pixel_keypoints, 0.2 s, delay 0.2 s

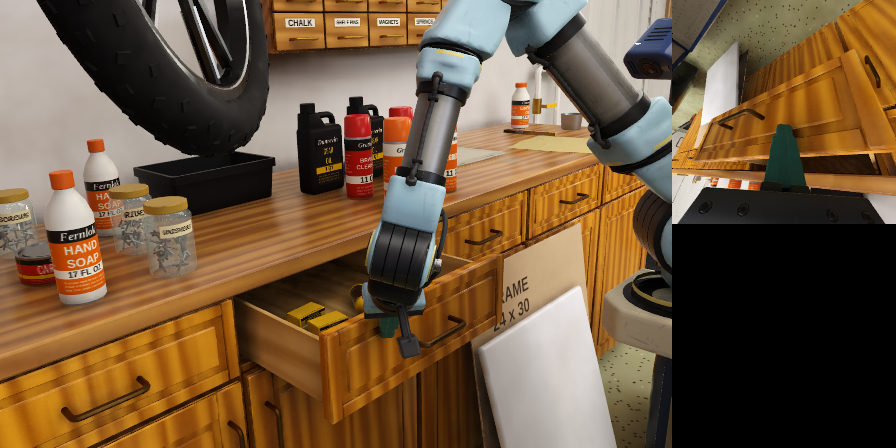R 79 164 892, 1 52 85, -100 7 -3, 0. Camera 516, -5 -96 -29

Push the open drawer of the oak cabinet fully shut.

R519590563524636556509637556
